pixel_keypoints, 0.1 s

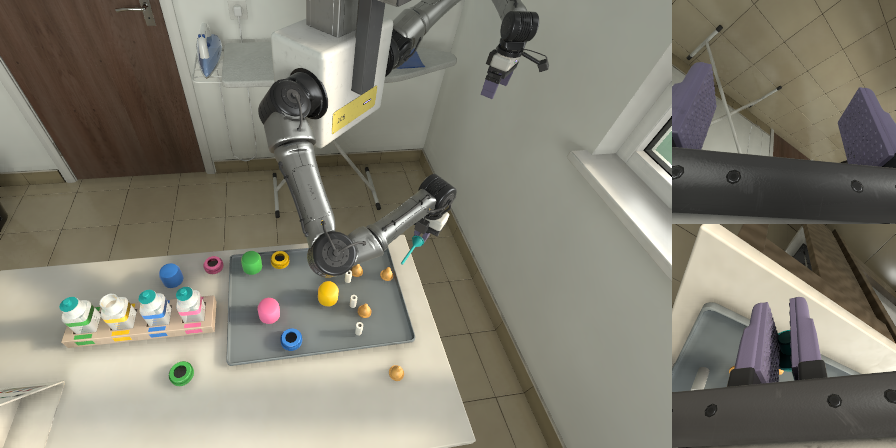R 251 31 1109, -5 65 76, 82 47 -34, 12. L 483 -417 1148, -5 65 76, -63 56 -53, 94. Base. Camera 940, 5 -65 -76

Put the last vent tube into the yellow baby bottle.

R594472500580511499588517501 L673234500 B500499493
